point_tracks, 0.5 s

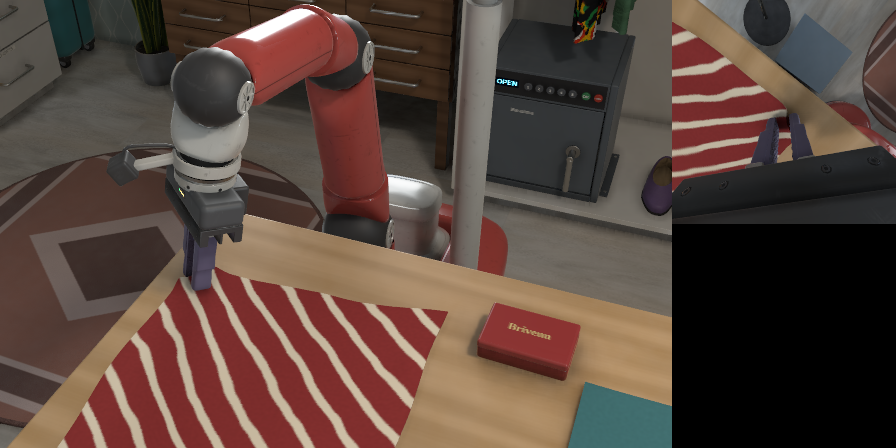R -154 53 958, -15 84 53, -46 -53 71, 16. Camera 1520, -3 -79 -61
0: (204.1, 177.6, 0.894)
1: (202.0, 280.3, 0.945)
2: (190.8, 261.8, 0.970)

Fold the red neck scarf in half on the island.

0: (210.0, 165.2, 0.852)
1: (202.1, 274.9, 0.896)
2: (190.4, 266.5, 0.907)
